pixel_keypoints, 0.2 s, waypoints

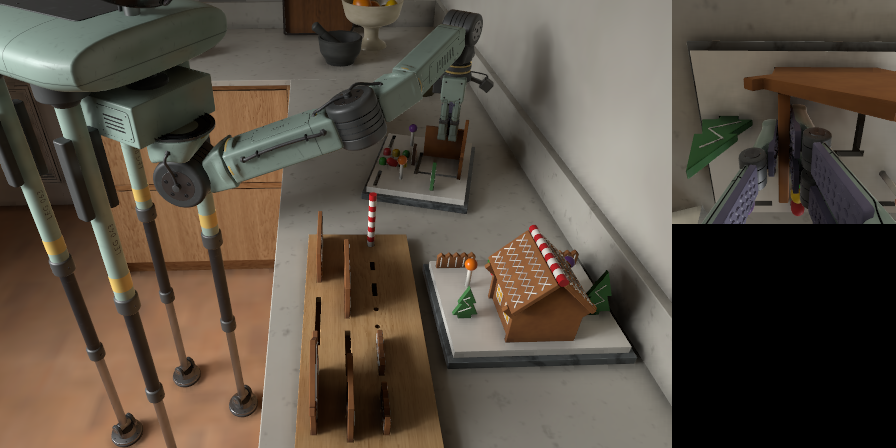R 271 -223 1301, 0 81 59, -26 57 -78, 8. Base. Camera 682, 0 -81 -59

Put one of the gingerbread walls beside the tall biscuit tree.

R617292501611359504610368499 B500500500
